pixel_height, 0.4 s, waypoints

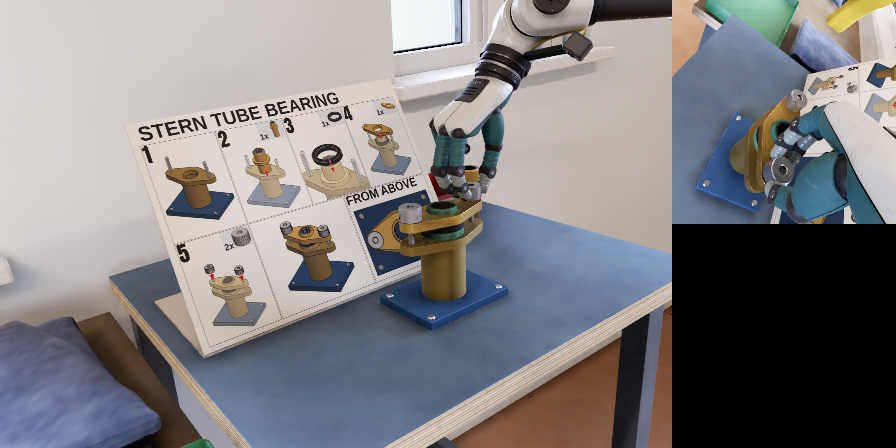R 157 238 746, 0 100 0, -87 0 -49, 20, tips 15 30 124, 24 64 125, 6 64 125, -10 42 56, -22 42 51. Base. Camera 383, -3 34 94, 100 9 0

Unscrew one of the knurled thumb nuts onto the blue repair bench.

R469186145500464500486t500516495i499494499m500493498r500500501l500500500 B500500500
